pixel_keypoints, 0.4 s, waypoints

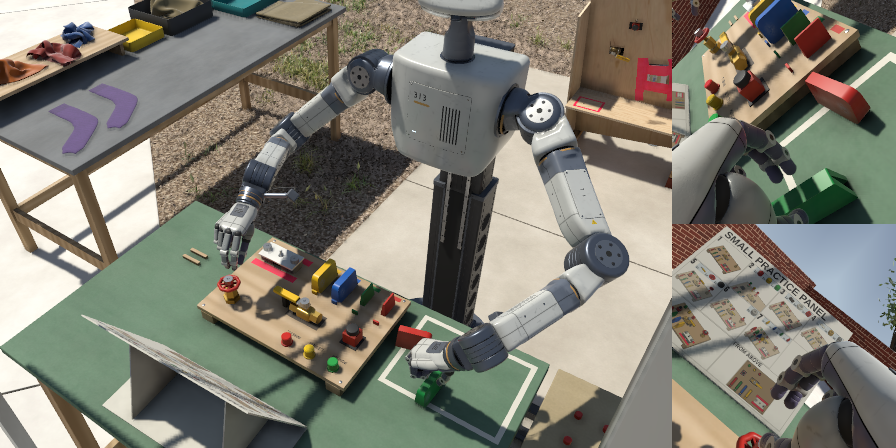R -238 90 1451, -15 96 22, -32 16 -93, 30, tips 15 25 125, 24 69 125, 6 69 125, -10 40 66, -22 39 60. L 203 324 1304, 3 75 66, 78 40 -49, 32, tips 15 -24 124, 24 -70 125, 6 -71 125, -10 -40 65, -21 -39 59. Base. Camera 2013, -3 -76 -65

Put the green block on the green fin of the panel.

R406482500t500500500i500500500m500501500r500500500l501500500 L597684514600743515583726512t500498500i500502500m500501500r500500500l500500500 B500500500
